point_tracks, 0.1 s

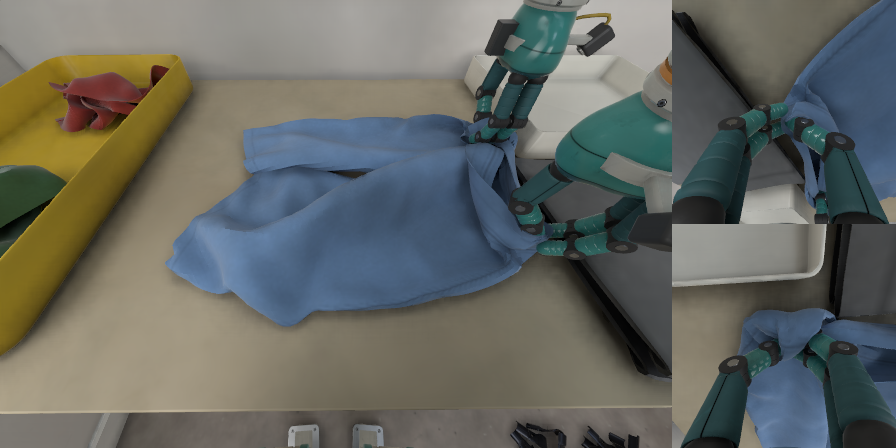R 226 -146 370, 0 58 82, 0 82 -58, 0, tips 0 -3 145, 12 12 147, -12 11 147. L 225 12 254, 13 54 83, -86 -35 36, 0, tips 0 8 145, 12 -4 145, -12 -2 146. Base. Head 0 54. Camera 248, 0 -59 -81
0: (533.4, 33.6, 0.272)
1: (478.7, 124.9, 0.375)
2: (483.3, 132.5, 0.364)
3: (0.000, -0.003, 0.145)
4: (0.012, 0.012, 0.147)
5: (-0.012, 0.011, 0.147)
10: (657.7, 141.6, 0.155)
11: (534.7, 230.8, 0.258)
12: (556.9, 237.7, 0.251)
13: (0.000, 0.008, 0.145)
14: (0.012, -0.004, 0.145)
15: (-0.012, -0.002, 0.146)
base: (0.000, 0.000, 0.000)
head: (-0.001, 0.943)

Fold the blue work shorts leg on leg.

0: (533.4, 33.7, 0.272)
1: (478.8, 124.9, 0.376)
2: (483.4, 132.5, 0.364)
3: (0.000, 0.017, 0.132)
4: (0.012, -0.007, 0.137)
5: (-0.012, -0.008, 0.138)
10: (657.6, 141.7, 0.155)
11: (534.7, 230.9, 0.258)
12: (556.9, 237.8, 0.251)
13: (0.000, -0.020, 0.127)
14: (0.012, 0.017, 0.134)
15: (-0.012, 0.018, 0.134)
head: (-0.001, 0.948)
